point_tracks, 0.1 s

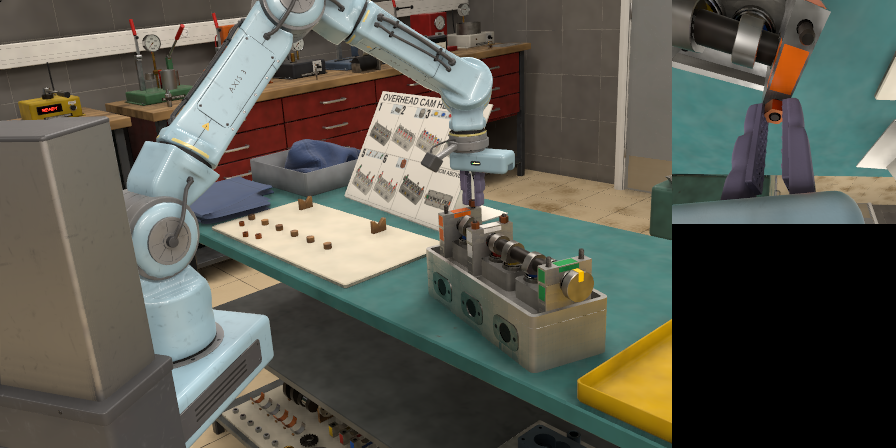R 236 -47 1232, 10 94 31, -78 -13 62, 12. Base. Camera 535, -9 -94 -32
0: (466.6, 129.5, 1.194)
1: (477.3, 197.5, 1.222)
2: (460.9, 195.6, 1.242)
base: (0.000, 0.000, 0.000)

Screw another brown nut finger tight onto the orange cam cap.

0: (467.5, 129.2, 1.196)
1: (474.5, 197.1, 1.226)
2: (465.9, 195.2, 1.241)
